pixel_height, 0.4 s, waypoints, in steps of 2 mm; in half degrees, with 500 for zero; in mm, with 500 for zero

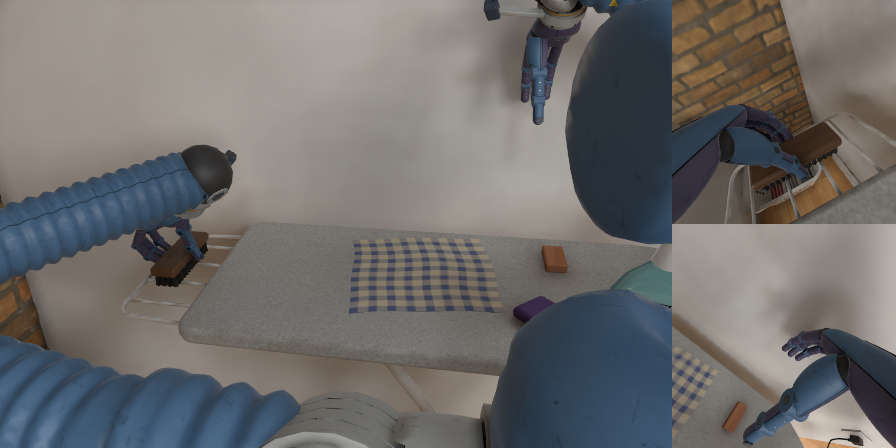R 307 257 921, 0 100 0, 20 0 98, 116, tips 15 -27 139, 23 111 142, 6 111 142, -11 111 137. L -292 503 921, 5 93 36, 98 3 -19, 46, tips 15 -14 146, 23 -76 142, 6 -76 142, -11 -76 138. Camera 1407, -2 44 90, 100 3 0

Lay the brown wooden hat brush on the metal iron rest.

R534104575500500500500 L182256446500500500485t502470499i498519496m499511497r500506499
